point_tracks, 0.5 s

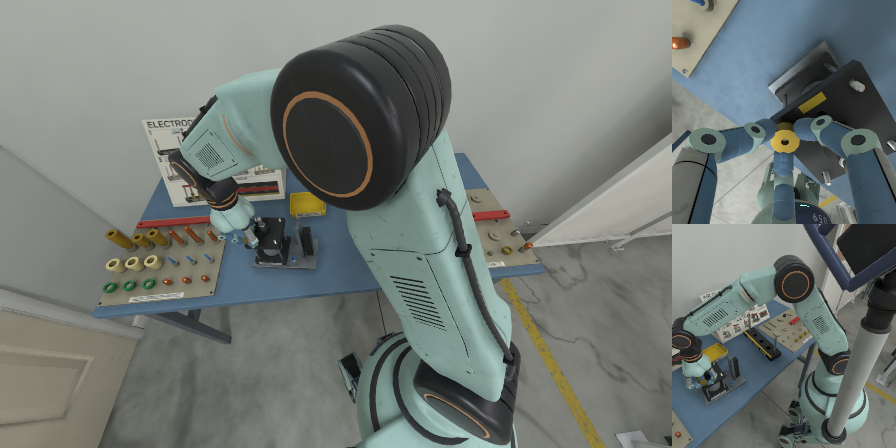R -239 39 601, -1 59 81, 95 -26 19, 19, tips 0 -16 146, 15 9 146, -16 9 146. Base. Head -24 54. Camera 1520, 0 -58 -81
0: (228.9, 208.8, 0.504)
1: (238.4, 239.3, 0.597)
2: (253.2, 235.4, 0.605)
3: (0.000, -0.016, 0.146)
4: (0.015, 0.009, 0.146)
5: (-0.016, 0.009, 0.146)
base: (0.000, 0.000, 0.000)
head: (-0.419, 0.948)

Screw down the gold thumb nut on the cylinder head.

0: (228.3, 209.0, 0.502)
1: (243.2, 241.3, 0.593)
2: (247.9, 234.1, 0.606)
3: (0.000, -0.001, 0.139)
4: (-0.003, -0.003, 0.135)
5: (0.002, -0.001, 0.136)
